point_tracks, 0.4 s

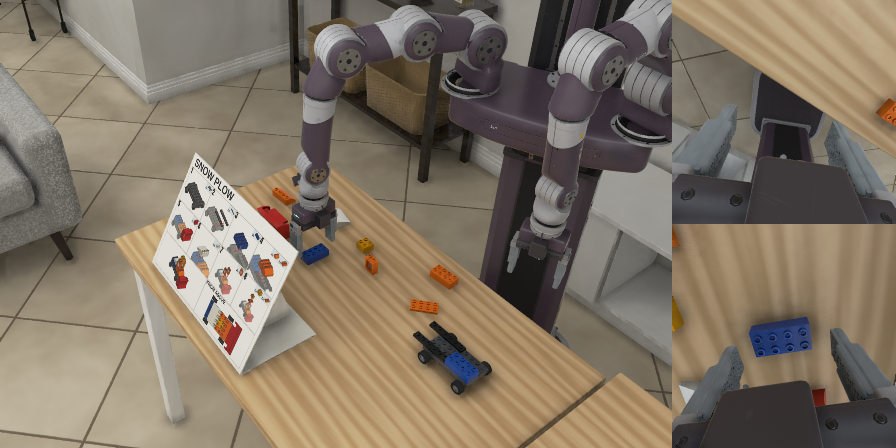R -54 46 1693, -1 77 63, -79 38 -48, 88. L 428 105 1503, -1 77 63, -87 -32 37, 88. Base. Camera 1159, 1 -77 -63
0: (312.6, 202.7, 1.617)
1: (330.5, 233.3, 1.719)
2: (294.8, 250.7, 1.667)
10: (544.8, 228.9, 1.427)
11: (509.1, 263.1, 1.524)
12: (558.3, 280.5, 1.483)
base: (0.000, 0.000, 0.000)

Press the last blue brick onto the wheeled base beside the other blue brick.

0: (314.2, 208.8, 1.630)
1: (332.0, 238.8, 1.732)
2: (296.5, 256.2, 1.680)
10: (544.8, 228.9, 1.428)
11: (509.1, 263.1, 1.524)
12: (558.3, 280.5, 1.483)
